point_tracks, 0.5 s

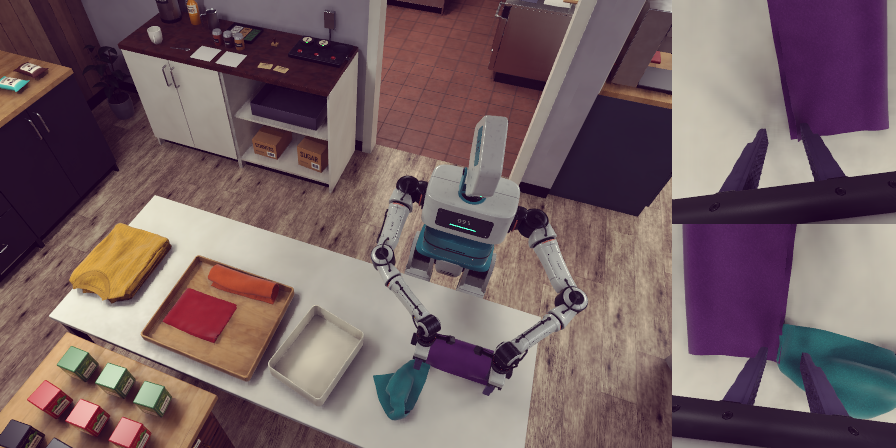R 314 514 1760, 0 66 75, -37 70 -62, 48. L 558 591 1706, 0 66 75, 37 -70 61, 48. Base. Camera 1721, -1 -64 -77
0: (422.5, 344.0, 1.671)
1: (420.3, 351.0, 1.781)
2: (415.7, 366.8, 1.739)
10: (495.6, 370.2, 1.616)
11: (488.5, 375.6, 1.727)
12: (485.4, 392.6, 1.685)
base: (0.000, 0.000, 0.000)

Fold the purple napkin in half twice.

0: (421.8, 346.7, 1.682)
1: (419.6, 353.6, 1.793)
2: (415.0, 369.4, 1.750)
10: (494.5, 372.2, 1.625)
11: (487.5, 377.5, 1.736)
12: (484.4, 394.4, 1.694)
